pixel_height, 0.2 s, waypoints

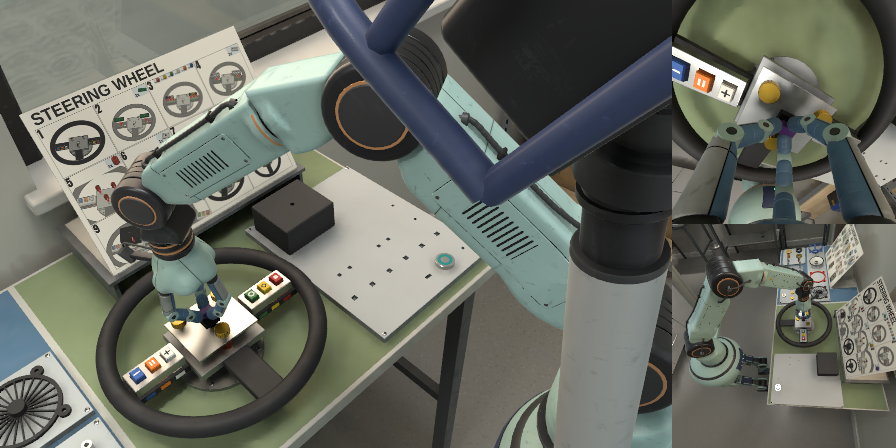R -239 726 603, 6 100 5, 72 -8 69, 9, tips 0 -11 144, 11 7 145, -11 7 145. Base. Camera 823, -3 68 74, 100 5 0

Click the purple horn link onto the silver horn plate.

R203310096500500500491t500507496i483494490m516495491 B500500500
